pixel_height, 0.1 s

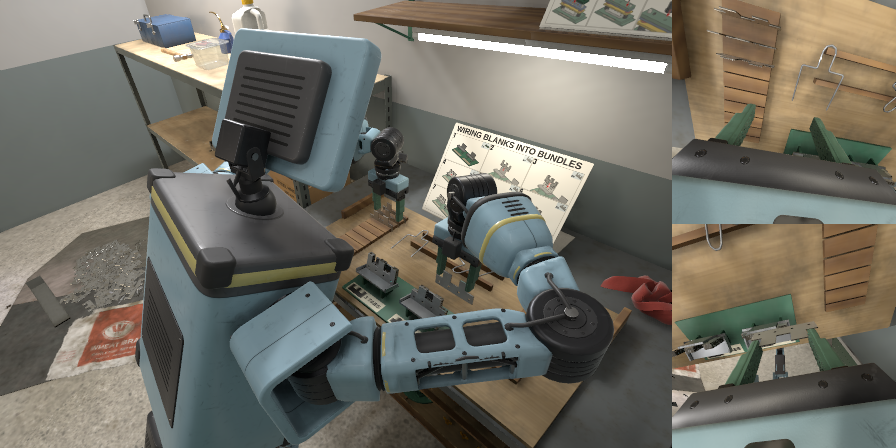R 199 632 621, -8 99 -6, 65 0 -76, 64. L 86 667 937, -1 100 -2, 64 -1 -77, 77. Base. Camera 800, -6 60 80, 100 10 0

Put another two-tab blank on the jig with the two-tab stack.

R436275169499500502490 L382202128502500499500
